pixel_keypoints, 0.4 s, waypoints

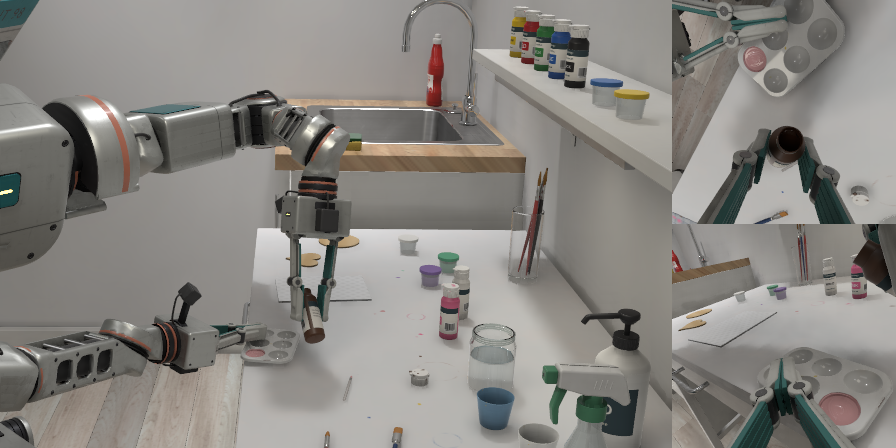R -135 183 1569, 70 -1 71, 70 23 -68, 0. L -42 137 1478, -7 100 -1, 89 6 46, 31. Camera 672, 2 -95 -30

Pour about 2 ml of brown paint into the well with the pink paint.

R363671500415658501425664499 L459533515448643497440639504
